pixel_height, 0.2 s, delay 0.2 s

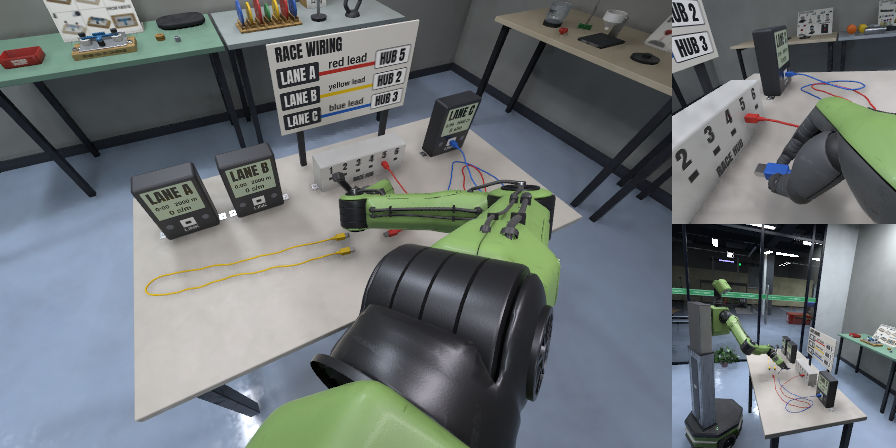R 91 569 562, -20 75 63, 90 -11 41, 3, tips 17 34 124, 16 59 125, 7 45 62, -10 43 55. Base. Head -54 52. Camera 634, 0 78 62, 100 0 0

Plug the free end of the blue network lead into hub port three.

R368186058503501505497t501512496i502487495r500500500 B500500500
